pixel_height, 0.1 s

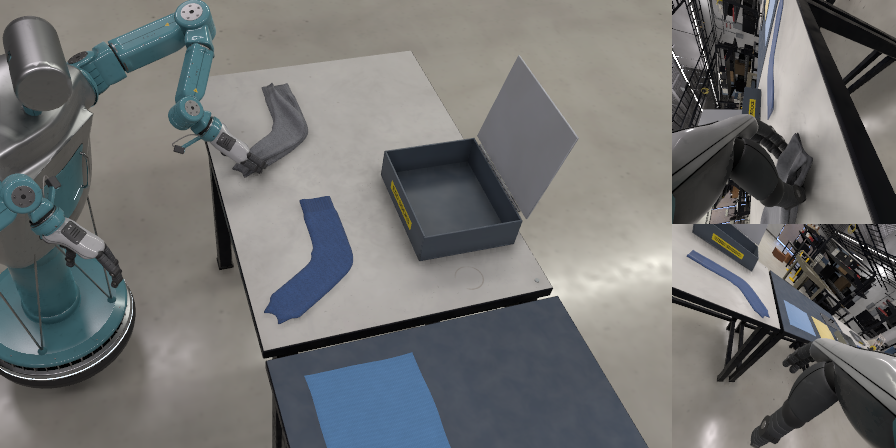R -415 1225 935, 0 100 0, 94 0 -35, 93, tips 15 -7 124, 22 101 125, 4 101 125. L -136 1364 1413, 41 82 41, -77 7 63, 52, tips 12 -12 124, 21 -80 126, 4 -78 126. Base. Camera 1379, 5 75 66, 100 -6 0

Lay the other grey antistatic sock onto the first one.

R093269154m500499500 L250163012500500500482t503489500i500510500m500507500 B500500500
